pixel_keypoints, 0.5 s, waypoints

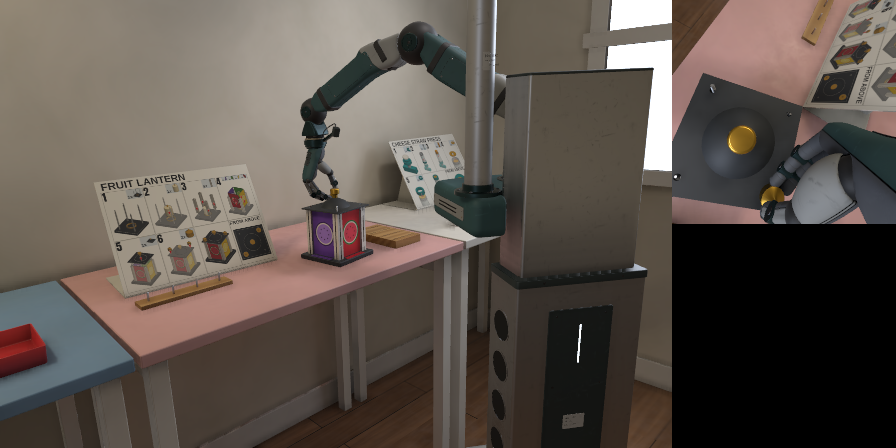R -15 -93 1474, 59 70 41, -71 69 -14, 17, tips 15 31 125, 21 61 126, 4 63 126. Base. Camera 437, -4 -97 -24

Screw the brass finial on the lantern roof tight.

R475401554496448499492454512t501507498i500492497m500495498 B500500499
